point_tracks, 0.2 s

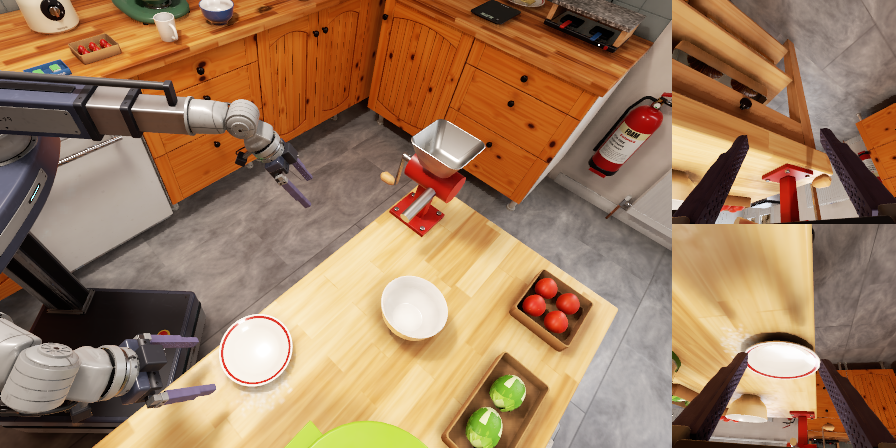R -238 244 637, 45 27 85, -51 -71 49, 80. L -73 -87 913, 49 53 70, 0 -80 60, 80. Camera 746, 8 -60 -79
0: (133.8, 369.2, 0.534)
1: (207.2, 391.2, 0.612)
2: (188.4, 339.3, 0.661)
10: (276.6, 156.5, 0.830)
11: (306.5, 173.6, 0.943)
12: (304.6, 203.5, 0.883)

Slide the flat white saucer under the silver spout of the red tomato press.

0: (139.1, 374.5, 0.554)
1: (210.1, 394.7, 0.632)
2: (191.6, 344.1, 0.681)
10: (275.8, 164.8, 0.850)
11: (305.7, 180.4, 0.963)
12: (303.7, 210.0, 0.903)
